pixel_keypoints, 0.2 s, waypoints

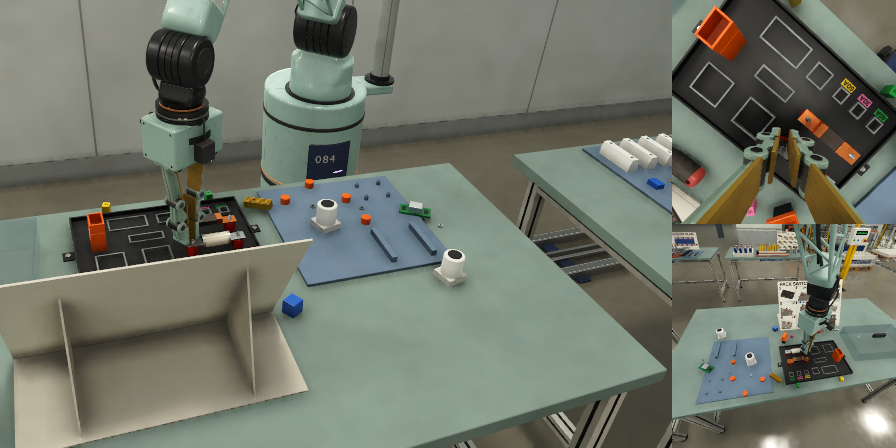R -285 10 1299, -10 83 55, 56 -41 71, 13. Base. Camera 1617, 10 -82 -56

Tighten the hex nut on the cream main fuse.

R347429494347518493350503496 B500500500
